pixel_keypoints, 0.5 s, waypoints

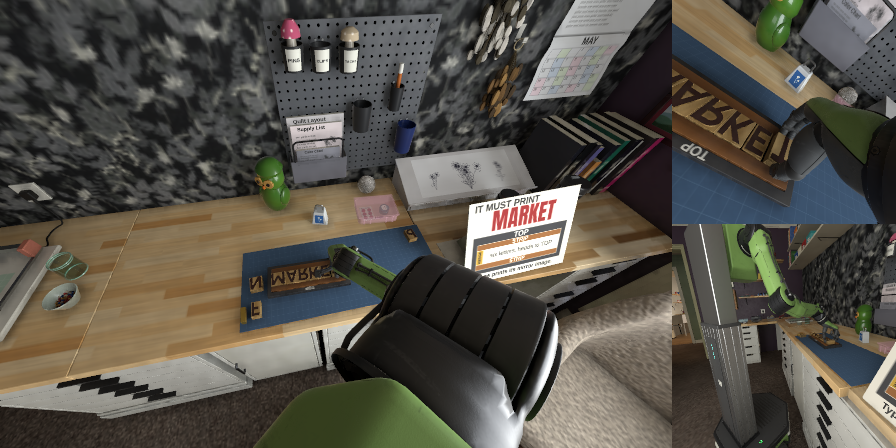R -3 152 866, 0 64 77, -18 -75 63, 45, tips 15 15 124, 23 75 125, 8 75 125, -10 43 56. Base. Head -48 50. Camera 1549, 0 -64 -77

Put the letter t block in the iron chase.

R497534501498573506496554495t501514498i500492499m500492498r500500500 B500500500
